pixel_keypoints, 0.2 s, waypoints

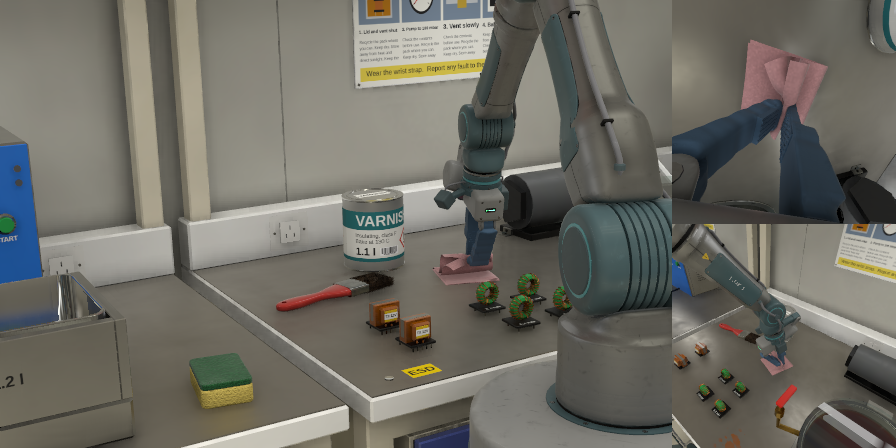R 243 62 1656, 0 89 45, -14 -44 88, 4. Camera 490, -4 -97 -24

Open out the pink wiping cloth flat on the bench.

R641452502638550502636542499
